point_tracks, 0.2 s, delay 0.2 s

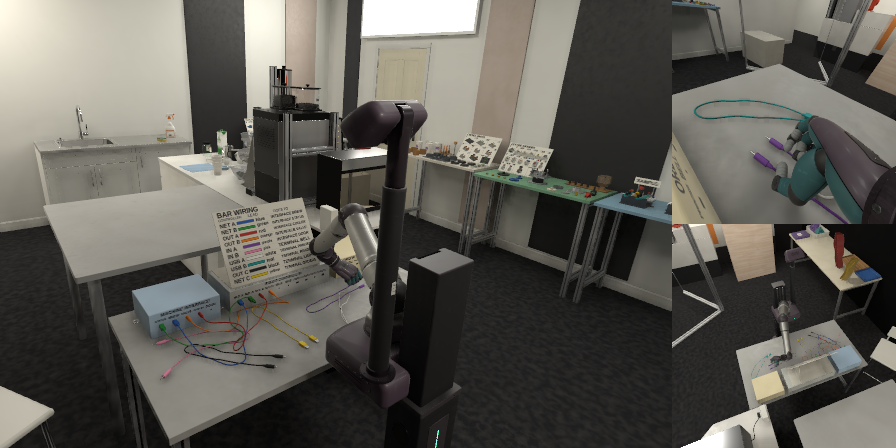R 70 248 1856, 18 69 70, 89 19 -41, 8, tips 17 31 106, 18 64 108, 6 43 74, -10 40 66, -21 39 59. Base. Camera 901, 4 -94 -34
0: (346.7, 262.3, 1.772)
1: (348.2, 278.7, 1.862)
2: (353.9, 280.2, 1.850)
3: (0.017, 0.031, 0.106)
4: (0.018, 0.064, 0.108)
5: (0.006, 0.043, 0.074)
6: (-0.010, 0.040, 0.066)
7: (-0.021, 0.039, 0.059)
base: (0.000, 0.000, 0.000)

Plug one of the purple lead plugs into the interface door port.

0: (348.8, 261.7, 1.797)
1: (350.3, 277.9, 1.886)
2: (355.9, 279.4, 1.875)
4: (0.017, 0.064, 0.108)
7: (-0.021, 0.040, 0.059)
